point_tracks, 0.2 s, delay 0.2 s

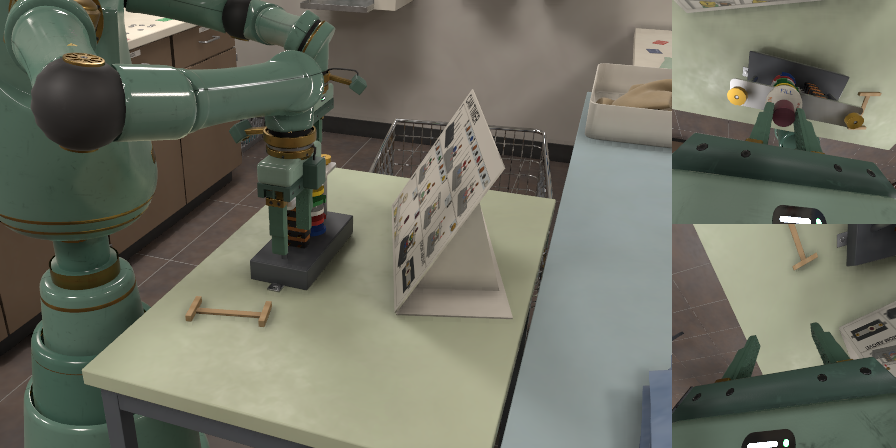R -61 12 1015, 0 90 44, 35 -41 84, 72. L -45 -126 1318, 0 90 44, -35 41 -84, 29. Base. Camera 662, 0 -90 -44
0: (289.3, 150.7, 0.962)
1: (277.5, 246.0, 0.976)
2: (304.1, 218.3, 1.053)
10: (309.3, 88.7, 1.265)
11: (305.1, 158.0, 1.298)
12: (315.2, 149.0, 1.339)
base: (0.000, 0.000, 0.000)

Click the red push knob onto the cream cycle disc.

0: (289.1, 150.6, 0.962)
1: (277.4, 245.9, 0.976)
2: (304.0, 218.2, 1.053)
10: (308.9, 91.2, 1.267)
11: (306.8, 158.5, 1.307)
12: (313.0, 153.1, 1.332)
